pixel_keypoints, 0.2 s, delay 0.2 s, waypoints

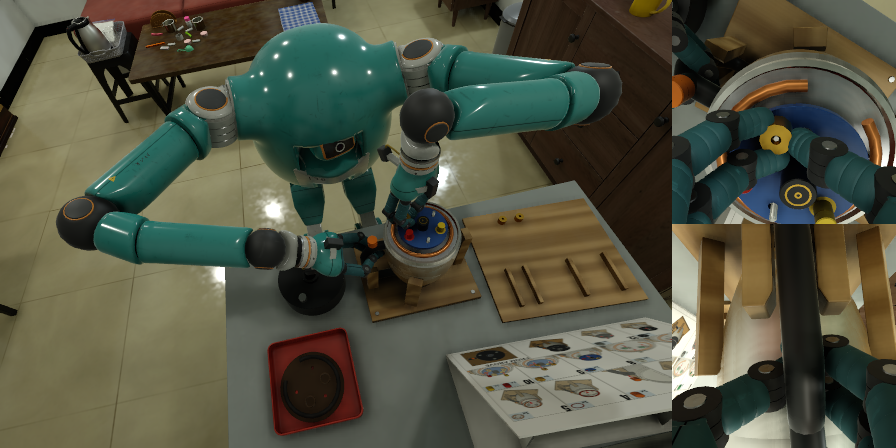R 83 69 718, 88 11 46, -18 -82 54, 0, tips 0 6 141, 12 6 144, -12 4 143. L 139 -15 665, 7 56 83, 80 -53 29, 2, tips 0 10 143, 12 -14 146, -12 -4 144. Base. Camera 784, -11 -53 -84

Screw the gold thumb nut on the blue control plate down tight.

R484542496538556497536543497t500525480i500477487m500476486 L577423501575480503564491501t500502500i500498500m500497500 B500500500
